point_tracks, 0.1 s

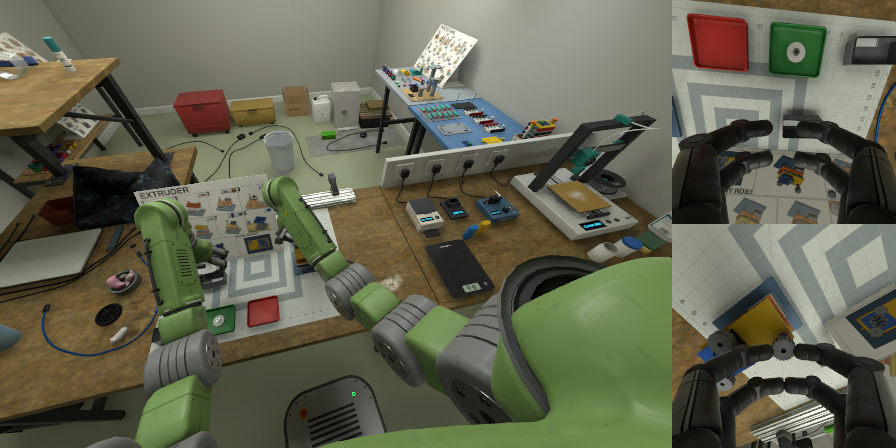R -134 53 816, 4 54 84, -94 -26 21, 18, tips 19 -17 130, 18 17 131, -18 7 126, -18 -7 126. L -385 146 705, 0 63 78, -96 21 -18, 22, tips 18 19 131, 18 -19 130, -18 -19 130, -18 18 130. Base. Camera 777, 0 -63 -78
0: (290.3, 219.4, 0.715)
1: (302.1, 239.4, 0.812)
2: (292.3, 236.5, 0.820)
3: (0.019, -0.017, 0.130)
4: (0.018, 0.017, 0.131)
5: (-0.018, 0.007, 0.126)
6: (-0.018, -0.007, 0.126)
10: (190.5, 249.2, 0.612)
11: (202.2, 272.1, 0.702)
12: (216.7, 268.7, 0.709)
13: (0.018, 0.019, 0.131)
14: (0.018, -0.019, 0.130)
15: (-0.018, -0.019, 0.130)
16: (-0.018, 0.018, 0.130)
base: (0.000, 0.000, 0.000)

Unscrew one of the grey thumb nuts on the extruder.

0: (290.1, 219.6, 0.716)
1: (298.0, 237.6, 0.819)
2: (291.3, 238.6, 0.815)
3: (0.019, -0.013, 0.128)
4: (0.018, 0.007, 0.126)
5: (-0.018, 0.008, 0.127)
6: (-0.018, -0.009, 0.127)
10: (190.5, 249.2, 0.612)
11: (202.2, 272.2, 0.702)
12: (216.8, 268.7, 0.709)
13: (0.018, 0.019, 0.130)
16: (-0.018, 0.019, 0.130)
